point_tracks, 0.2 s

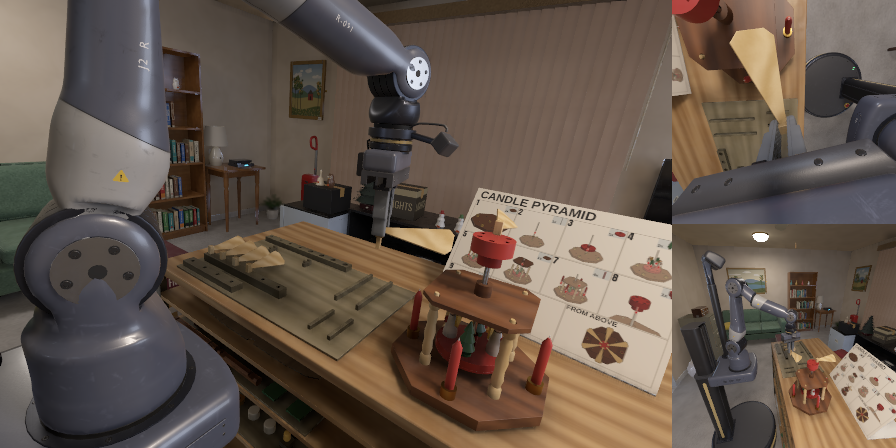R 72 4 538, -7 95 29, -39 24 -89, 11. Base. Camera 1287, 7 -95 -30
0: (388.9, 149.1, 0.503)
1: (382.5, 223.1, 0.552)
2: (377.1, 227.9, 0.524)
base: (0.000, 0.000, 0.000)

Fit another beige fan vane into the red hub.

0: (413.4, 139.9, 0.483)
1: (406.4, 218.0, 0.530)
2: (399.2, 221.8, 0.506)
